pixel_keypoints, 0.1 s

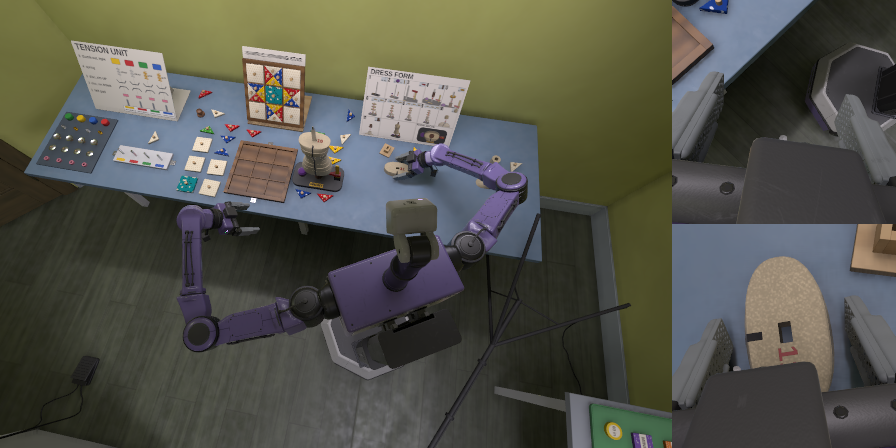R 276 -249 1499, -69 14 71, 18 -92 35, 89. L -300 -19 1170, 64 -2 76, 42 85 -33, 89. Base. Camera 1331, -1 -36 -93

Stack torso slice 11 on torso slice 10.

R584405500560425505562406495 L383491500 B500500500
